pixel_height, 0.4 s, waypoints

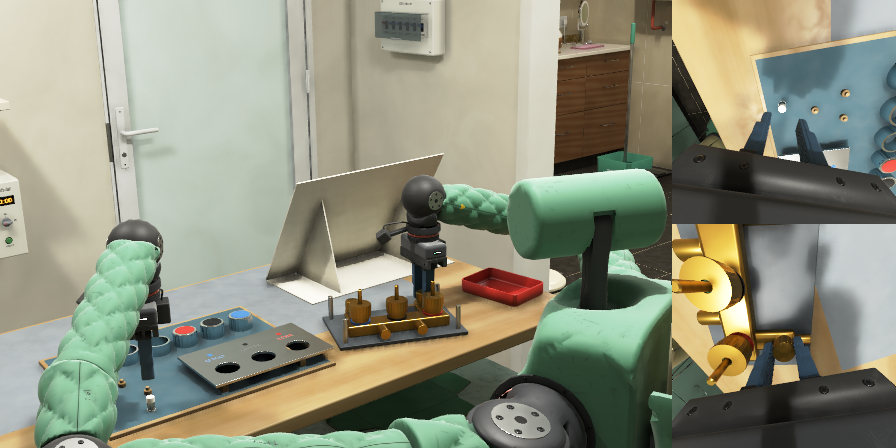R 158 687 1751, -1 100 -1, -42 1 91, 27. L -333 649 1367, 0 100 0, -23 0 97, 35. Camera 737, -1 29 96, 100 3 0

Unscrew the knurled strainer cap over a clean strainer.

R422293050501425501494 L146365088500498500500
